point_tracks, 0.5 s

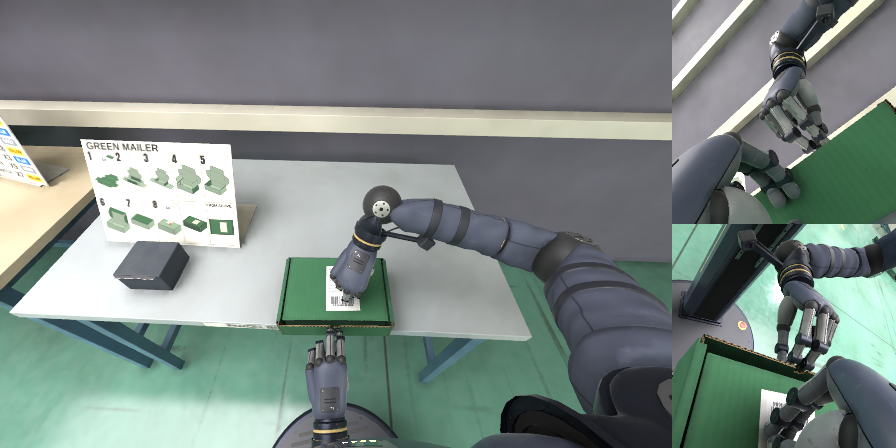R 39 154 581, -8 55 83, -43 73 -53, 0, tips 14 39 123, 23 47 124, 6 48 124, -10 43 56, -22 42 51. L -3 253 549, -5 -34 94, 3 94 34, 16, tips 15 -31 124, 24 -62 125, 6 -62 125, -10 -40 66, -22 -39 59. Base. Head -10 48. Camera 626, 0 -67 -74
0: (361.0, 269.2, 0.481)
1: (353.8, 286.1, 0.586)
2: (350.4, 293.7, 0.576)
3: (0.014, 0.039, 0.123)
4: (0.023, 0.047, 0.124)
5: (0.006, 0.048, 0.124)
6: (-0.010, 0.043, 0.056)
7: (-0.022, 0.042, 0.051)
10: (336.4, 393.3, 0.436)
11: (333.7, 346.1, 0.555)
12: (333.3, 333.0, 0.543)
13: (0.015, -0.031, 0.124)
14: (0.024, -0.062, 0.125)
15: (0.006, -0.062, 0.125)
16: (-0.010, -0.040, 0.066)
17: (-0.022, -0.039, 0.059)
base: (0.000, 0.000, 0.000)
head: (-0.174, 0.839)

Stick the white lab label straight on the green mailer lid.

0: (359.2, 255.1, 0.504)
1: (352.6, 273.7, 0.609)
2: (349.3, 280.8, 0.599)
3: (0.016, 0.045, 0.121)
4: (0.022, 0.046, 0.124)
5: (0.006, 0.046, 0.123)
6: (-0.011, 0.043, 0.056)
7: (-0.021, 0.042, 0.051)
10: (336.5, 392.7, 0.437)
11: (333.7, 345.8, 0.556)
12: (333.3, 332.5, 0.543)
13: (0.014, -0.031, 0.124)
17: (-0.021, -0.039, 0.059)
head: (-0.173, 0.838)
